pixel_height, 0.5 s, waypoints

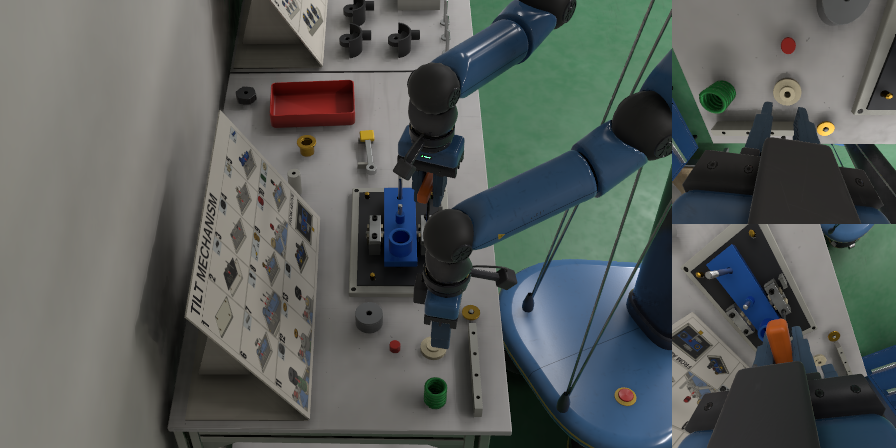R 108 1131 1098, 0 100 1, 93 0 -36, 21. L 118 1229 893, 0 100 0, 22 0 97, 30. Base. Camera 1286, -3 74 68, 100 4 0

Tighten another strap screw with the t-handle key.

R428190162500436500489 L441330057 B500500500
